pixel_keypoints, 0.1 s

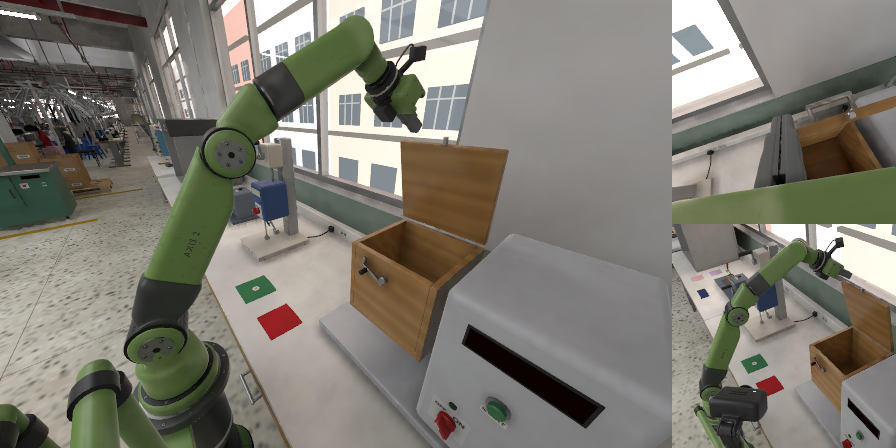R 190 -217 529, 68 34 65, 55 36 -75, 0. Camera 618, 0 -90 -43

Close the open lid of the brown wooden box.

R561317535581367533591369525
